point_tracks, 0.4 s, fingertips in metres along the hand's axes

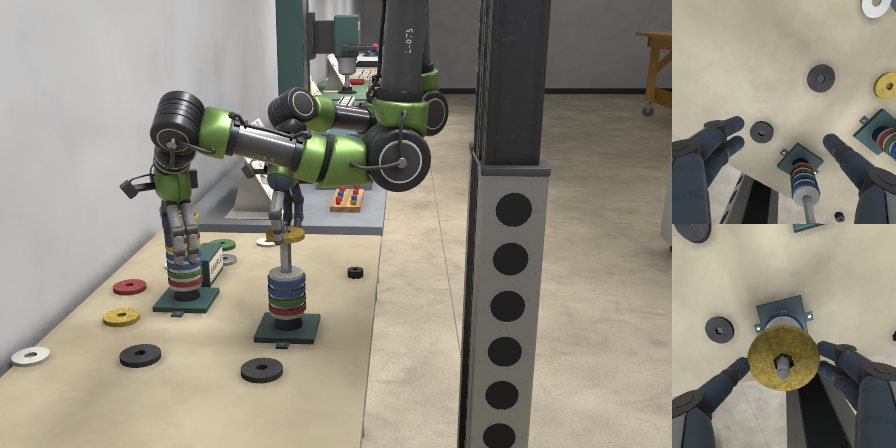R -99 11 1392, 2 96 29, 23 -29 93, 69, tips 0 -44 145, 12 42 146, -12 42 146. L -271 40 1217, 1 96 30, -45 -26 86, 84, tips 0 51 146, 12 -50 147, -12 -50 147. Base. Camera 631, -1 -96 -29
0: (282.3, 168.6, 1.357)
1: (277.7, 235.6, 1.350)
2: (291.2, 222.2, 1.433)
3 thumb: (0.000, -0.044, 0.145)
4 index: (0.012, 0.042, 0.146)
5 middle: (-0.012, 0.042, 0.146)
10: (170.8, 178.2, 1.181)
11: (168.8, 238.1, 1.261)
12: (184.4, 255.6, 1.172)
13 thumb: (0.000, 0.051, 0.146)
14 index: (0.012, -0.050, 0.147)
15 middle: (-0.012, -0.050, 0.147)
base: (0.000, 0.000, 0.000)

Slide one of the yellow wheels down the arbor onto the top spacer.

0: (282.9, 186.4, 1.367)
1: (279.5, 251.8, 1.367)
2: (290.6, 239.8, 1.436)
3 thumb: (0.000, -0.034, 0.145)
4 index: (0.012, 0.034, 0.146)
5 middle: (-0.012, 0.033, 0.146)
